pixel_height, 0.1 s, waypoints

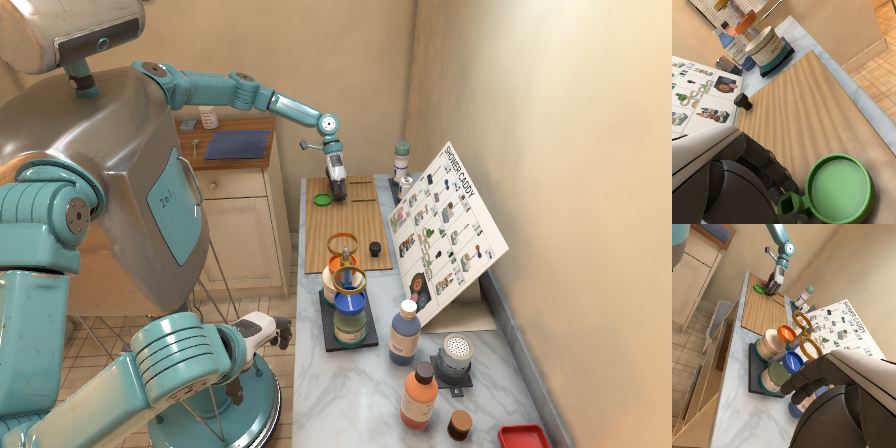R -130 535 305, 0 100 0, 46 0 89, 85, tips 15 -3 124, 22 97 125, 4 97 125. L -20 758 1039, 0 100 0, -34 -1 94, 18, tips 15 -29 124, 21 -61 126, 4 -62 125. Base. Camera 787, -2 65 76, 100 3 0

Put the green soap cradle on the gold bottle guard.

R258365252500501500501t500500500i500500500m500500500 L335190047499499500485t501489497i500508498m500502499 B500500500
